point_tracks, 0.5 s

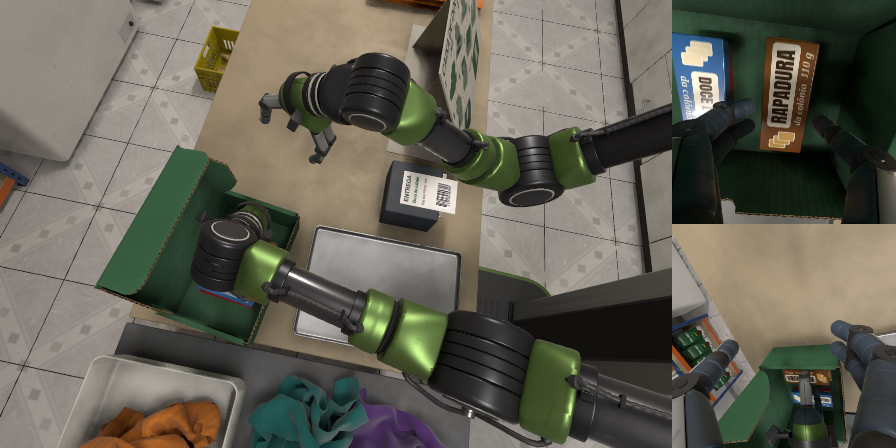R -80 -160 638, -32 18 93, 82 54 17, 93, tips 0 -56 146, 12 54 147, -12 55 147. L -169 42 700, -19 29 94, 30 -89 34, 57, tips 0 37 145, 12 -37 147, -12 -37 147. Base. Camera 727, 5 -34 -94
0: (307.3, 101.2, 0.527)
1: (264.3, 116.1, 0.628)
2: (316.9, 152.7, 0.648)
3: (0.000, -0.056, 0.146)
4: (0.012, 0.054, 0.147)
5: (-0.012, 0.055, 0.147)
10: (247.1, 227.5, 0.587)
11: (257.2, 226.9, 0.713)
12: (242.2, 262.4, 0.687)
13: (0.000, 0.037, 0.145)
14: (0.012, -0.037, 0.147)
15: (-0.012, -0.037, 0.147)
base: (0.000, 0.000, 0.000)

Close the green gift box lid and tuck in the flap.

0: (288.9, 84.8, 0.478)
1: (245.4, 107.1, 0.580)
2: (305.0, 143.7, 0.599)
10: (254.4, 223.8, 0.530)
11: (260.8, 222.6, 0.655)
12: (244.5, 261.5, 0.629)
13: (0.000, 0.038, 0.145)
